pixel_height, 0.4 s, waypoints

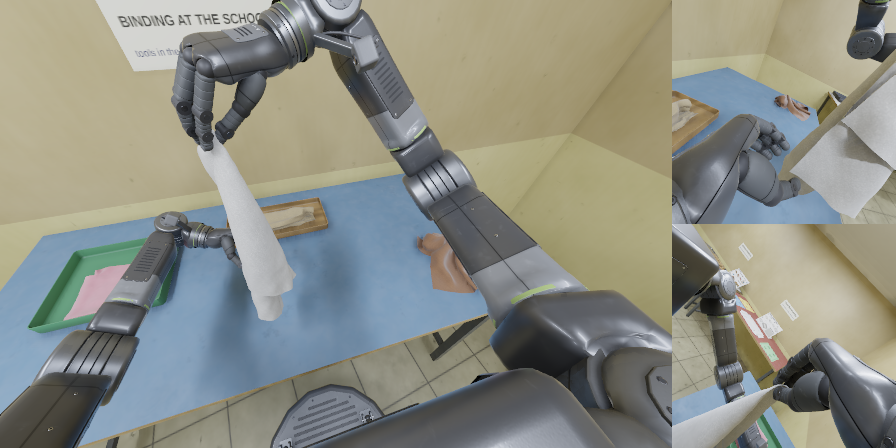R -157 135 276, -50 84 -21, -55 -50 -67, 0, tips 14 39 125, 21 53 126, 4 52 127, -12 47 121, -27 49 110. L -201 493 338, 66 45 -60, -70 9 -71, 40, tips 15 -20 125, 21 -74 125, 4 -74 125, -13 -75 122, -28 -76 109. Base. Camera 672, 0 73 69, 100 0 0

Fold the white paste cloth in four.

R209137538500500500500t503519493i499491497m501491496r500501501l500500500 L258268177500500500499t500499500i500500500m500500500r500500500l500500500 B500500500
